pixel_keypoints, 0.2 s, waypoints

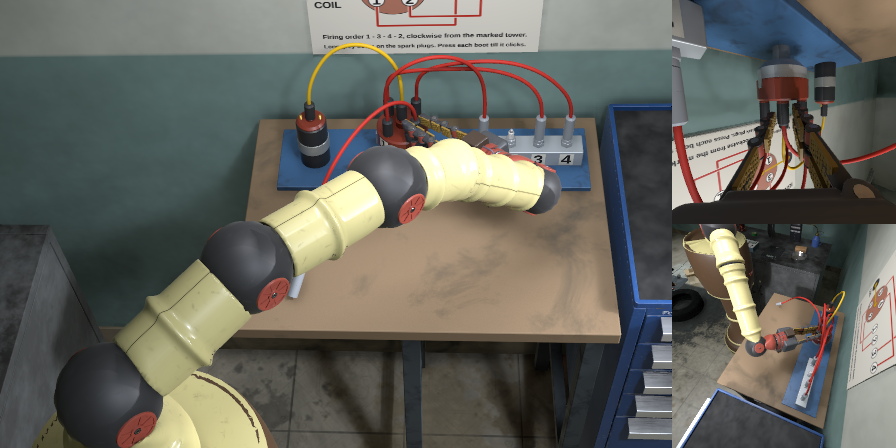R 154 -174 1873, -62 -42 66, -75 56 -35, 27. Camera 2455, -7 -61 -79

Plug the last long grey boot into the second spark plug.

R632393499
